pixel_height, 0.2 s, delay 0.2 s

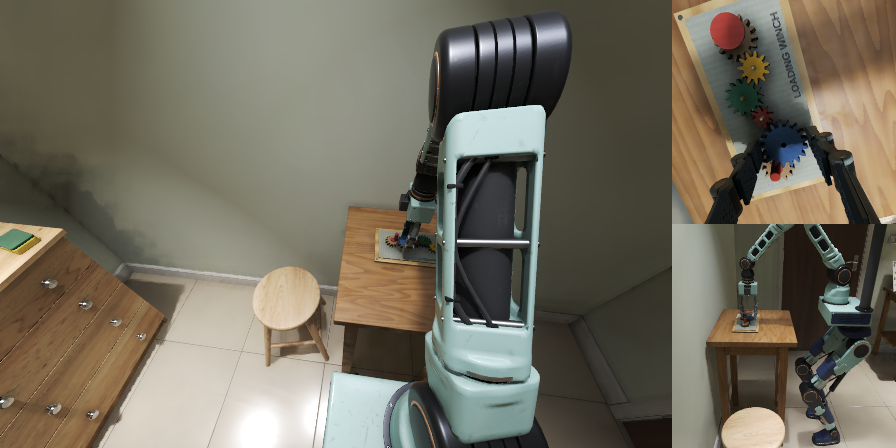R 222 600 482, 0 100 0, -16 0 -99, 56. Base. Camera 667, 0 74 67, 100 0 0

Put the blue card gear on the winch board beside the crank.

R407239063500500500495 B500500500
